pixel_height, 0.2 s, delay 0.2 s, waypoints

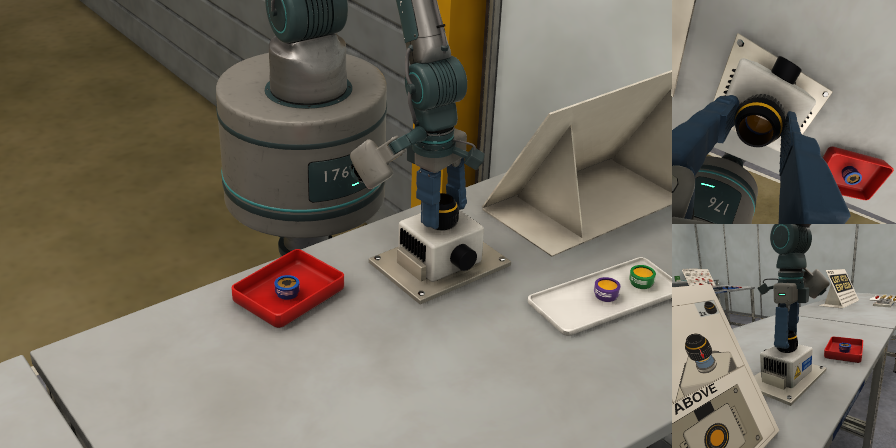R 147 973 1527, 1 100 -1, -69 0 -72, 55. Base. Camera 1082, -1 54 84, 100 1 0

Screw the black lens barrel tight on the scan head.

R426217107500513501491 B500500500
